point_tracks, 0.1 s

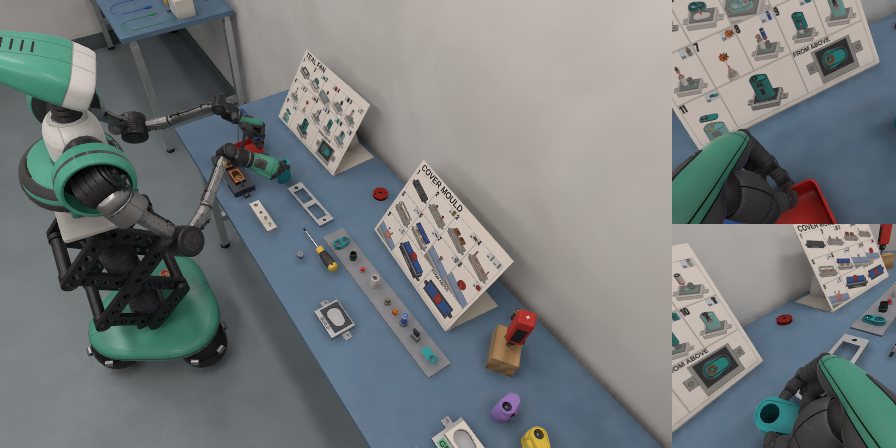R -194 -214 1668, 36 -4 93, 86 40 -31, 21, tips 15 21 124, 15 70 125, 6 44 65, -9 40 58, -21 40 52. L -297 -310 1810, 14 80 58, -85 40 -34, 0, tips 15 -39 125, 17 -53 126, 6 -43 64, -10 -41 57, -22 -41 52. Base. Camera 1237, 1 -63 -77
0: (264.3, 160.6, 1.556)
1: (276.2, 161.5, 1.675)
2: (285.7, 165.6, 1.662)
3: (0.015, 0.021, 0.124)
4: (0.015, 0.070, 0.125)
5: (0.006, 0.044, 0.065)
6: (-0.009, 0.040, 0.058)
7: (-0.021, 0.040, 0.052)
10: (251.3, 114.6, 1.741)
11: (256.5, 144.3, 1.807)
12: (261.2, 142.6, 1.814)
13: (0.015, -0.039, 0.125)
14: (0.017, -0.053, 0.126)
15: (0.006, -0.043, 0.064)
16: (-0.010, -0.041, 0.057)
17: (-0.022, -0.041, 0.052)
base: (0.000, 0.000, 0.000)

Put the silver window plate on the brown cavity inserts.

0: (263.5, 159.4, 1.560)
1: (279.3, 161.9, 1.674)
2: (285.0, 165.0, 1.664)
3: (0.016, 0.028, 0.123)
4: (0.016, 0.063, 0.123)
5: (0.006, 0.045, 0.063)
6: (-0.010, 0.041, 0.057)
10: (251.3, 114.6, 1.741)
11: (256.5, 144.3, 1.807)
12: (261.1, 142.6, 1.814)
13: (0.016, -0.049, 0.122)
14: (0.018, -0.043, 0.123)
15: (0.006, -0.044, 0.063)
17: (-0.021, -0.041, 0.052)
